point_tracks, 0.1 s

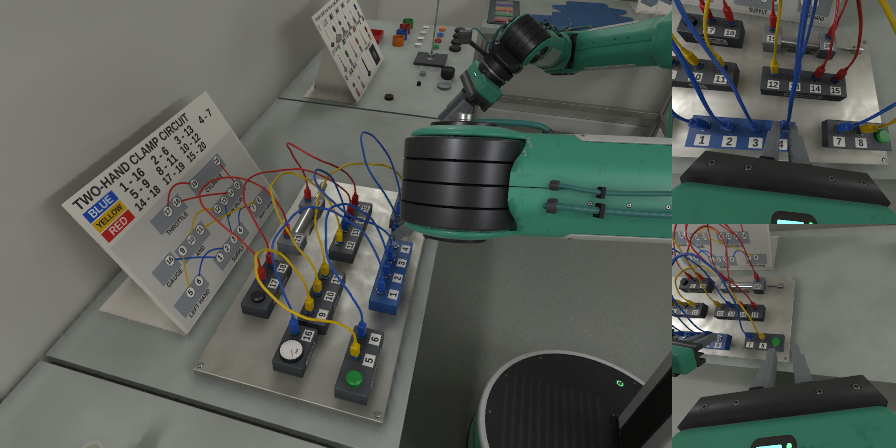R 235 -223 980, -59 60 55, 5 -65 76, 22. L 125 14 905, -55 48 69, 37 -60 71, 12. Base. Camera 684, -1 -76 -65
0: (488.1, 75.3, 0.915)
1: (446.2, 123.3, 0.964)
2: (443.6, 114.0, 0.996)
10: (441.3, 199.0, 0.822)
11: (400.6, 225.3, 0.916)
12: (396.2, 235.2, 0.893)
base: (0.000, 0.000, 0.000)

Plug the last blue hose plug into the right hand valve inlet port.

0: (488.1, 75.2, 0.915)
1: (446.2, 123.3, 0.964)
2: (443.6, 114.0, 0.996)
10: (441.4, 200.2, 0.822)
11: (399.9, 228.2, 0.912)
12: (397.2, 234.3, 0.898)
